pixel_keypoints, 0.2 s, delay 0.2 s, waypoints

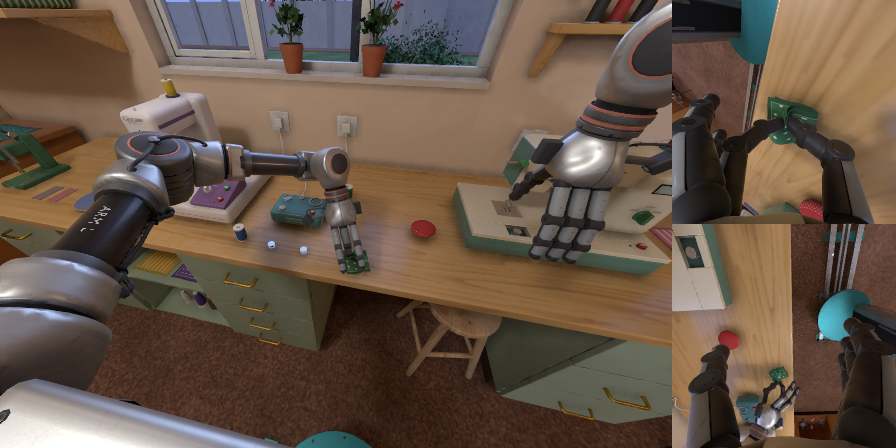R 336 -9 385, 0 73 68, -19 67 -72, 126, tips 0 -75 145, 23 74 146, 0 74 147, -23 74 147. L 34 76 612, 20 93 29, -6 -29 96, 1, tips 0 12 144, 23 -78 145, 0 -7 145, -23 -77 145. Base. Camera 712, 0 -73 -68

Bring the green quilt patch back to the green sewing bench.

R747391504679455503717539502t500499501i500500500m500499500r500500500 L503477500511537506512544494t500505500i500485492m500494500r500485492 B500500500
